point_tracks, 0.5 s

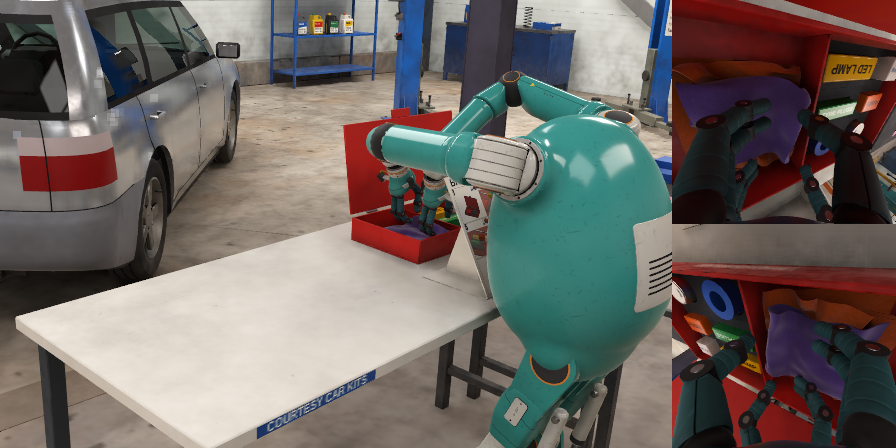R 283 -4 2167, 15 70 69, -65 60 -47, 65, tips 0 -42 146, 12 41 147, -12 40 147. L 215 -30 2234, 30 76 58, 65 -60 46, 29, tips 0 24 145, 12 -22 146, -12 -22 146. Base. Camera 717, 4 -95 -30
0: (435.1, 189.7, 2.083)
1: (446.8, 212.5, 2.186)
2: (428.7, 230.9, 2.147)
3: (0.000, -0.042, 0.146)
4: (0.012, 0.041, 0.147)
5: (-0.012, 0.040, 0.147)
10: (400.1, 178.7, 2.165)
11: (415.9, 207.2, 2.245)
12: (405.5, 217.4, 2.223)
13: (0.000, 0.024, 0.145)
14: (0.012, -0.022, 0.146)
15: (-0.012, -0.022, 0.146)
base: (0.000, 0.000, 0.000)

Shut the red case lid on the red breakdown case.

0: (435.3, 156.1, 2.081)
1: (449.8, 186.1, 2.170)
2: (427.3, 199.8, 2.135)
3: (0.000, -0.041, 0.146)
5: (-0.012, 0.041, 0.147)
10: (391.1, 159.1, 2.111)
11: (406.6, 190.7, 2.188)
12: (396.0, 200.0, 2.165)
13: (0.000, 0.023, 0.146)
14: (0.012, -0.022, 0.147)
15: (-0.012, -0.022, 0.147)
